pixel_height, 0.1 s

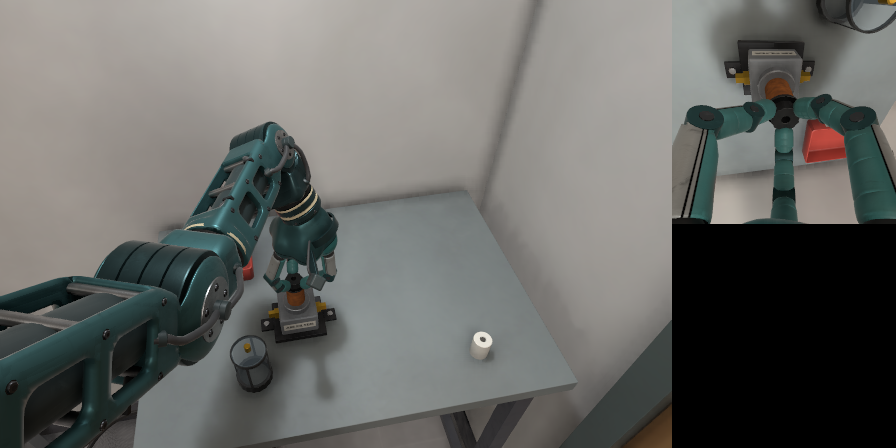R -74 593 470, -19 98 5, -94 -19 29, 20, tips 0 -17 150, 16 9 152, -16 9 151. Base. Camera 716, -1 71 71, 100 1 0

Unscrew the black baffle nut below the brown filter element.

R293277122501440501485t500520489i471483478m530483479 B500500500
